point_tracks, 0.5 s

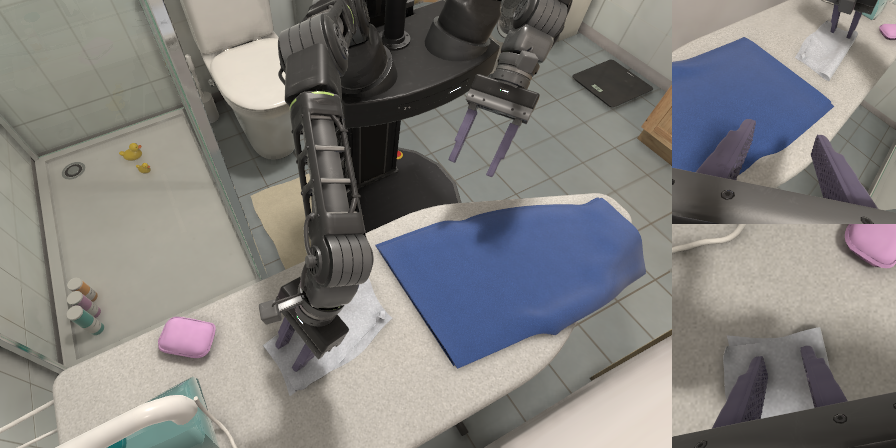R -74 216 733, -31 65 69, -64 -68 36, 37. L 249 -112 792, -36 91 22, -85 -41 31, 60. Camera 1625, -4 -55 -83
0: (309.9, 314.7, 0.651)
1: (301.1, 364.3, 0.723)
2: (280.9, 337.8, 0.744)
10: (501.1, 98.0, 0.766)
11: (451.3, 153.8, 0.805)
12: (493.1, 170.1, 0.780)

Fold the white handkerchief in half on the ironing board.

0: (303.6, 307.0, 0.658)
1: (302.2, 365.6, 0.724)
2: (269.5, 322.6, 0.758)
10: (501.1, 98.1, 0.766)
11: (451.3, 154.0, 0.805)
12: (493.2, 170.3, 0.780)
